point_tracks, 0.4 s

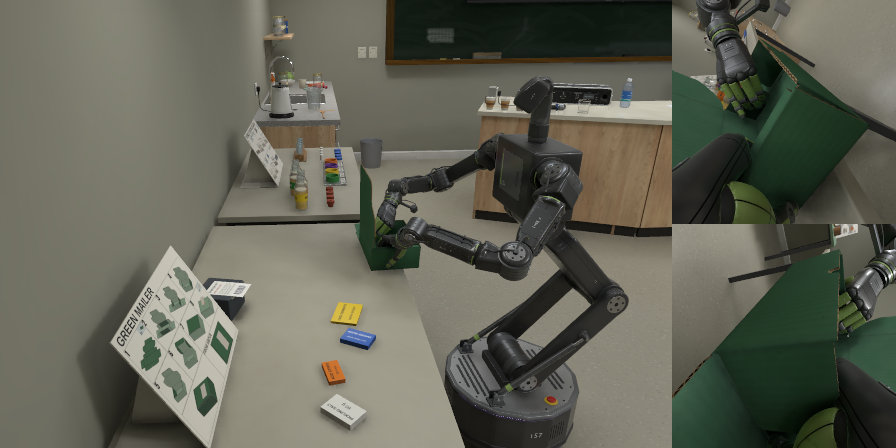R 146 52 1971, -61 77 20, 11 34 -93, 0, tips 14 33 122, 18 45 121, 5 45 124, -12 46 121, -27 87 110. L 175 135 1747, -37 83 42, 6 48 -88, 3, tips 15 -43 122, 20 -61 124, 5 -61 124, -12 -62 121, -28 -63 109. Base. Camera 1610, -1 -93 -38
0: (393.7, 212.4, 1.947)
1: (373.2, 235.9, 1.980)
2: (374.1, 237.8, 1.962)
3: (0.014, 0.033, 0.122)
4: (0.018, 0.045, 0.121)
5: (0.005, 0.045, 0.124)
6: (-0.012, 0.046, 0.121)
7: (-0.027, 0.087, 0.110)
10: (402.5, 234.0, 1.696)
11: (387.6, 265.0, 1.737)
12: (386.6, 261.3, 1.757)
13: (0.015, -0.043, 0.122)
14: (0.020, -0.061, 0.124)
15: (0.005, -0.061, 0.124)
16: (-0.012, -0.062, 0.121)
17: (-0.028, -0.063, 0.109)
base: (0.000, 0.000, 0.000)

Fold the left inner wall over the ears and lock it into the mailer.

0: (393.9, 215.0, 1.950)
1: (373.8, 238.6, 1.985)
2: (374.7, 240.5, 1.966)
3: (0.019, 0.059, 0.110)
4: (0.020, 0.036, 0.117)
5: (0.005, 0.037, 0.119)
6: (-0.012, 0.042, 0.119)
7: (-0.027, 0.089, 0.109)
10: (405.3, 237.5, 1.706)
11: (386.0, 266.6, 1.742)
12: (385.2, 263.4, 1.759)
13: (0.020, -0.072, 0.106)
14: (0.020, -0.043, 0.116)
15: (0.005, -0.055, 0.121)
16: (-0.012, -0.057, 0.120)
17: (-0.028, -0.061, 0.109)
base: (0.000, 0.000, 0.001)
